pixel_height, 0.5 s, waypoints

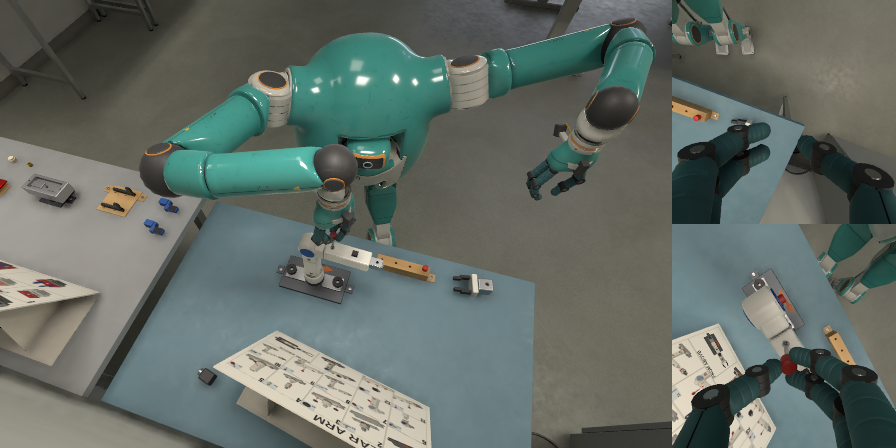R -17 672 383, -4 100 4, 73 0 69, 3, tips 0 -10 145, 12 13 146, -12 8 146. L 469 666 493, 1 100 -1, 100 -1 3, 25, tips 0 21 145, 12 -20 146, -12 -20 146. Base. Camera 967, -1 85 52, 100 1 0

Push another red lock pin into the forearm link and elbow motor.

R331237285500501501497t500509496i500489495m500495498 L546190300500500500501t500501500i500500500m500500500
